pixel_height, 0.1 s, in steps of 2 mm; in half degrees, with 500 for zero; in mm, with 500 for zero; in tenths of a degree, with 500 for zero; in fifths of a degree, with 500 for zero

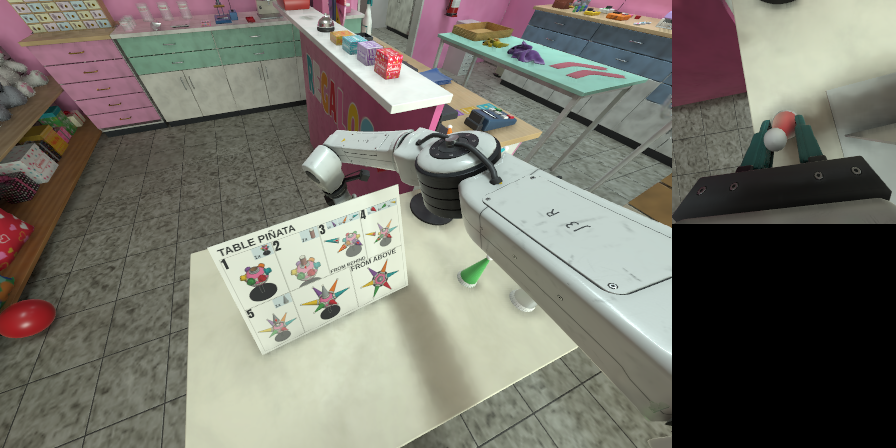R 52 554 490, 40 91 15, 34 0 -94, 31. Base. Head -20 52. Camera 1398, 0 79 62, 100 0 0

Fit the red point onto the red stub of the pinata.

R351209423500500500469 B500500500 E500499
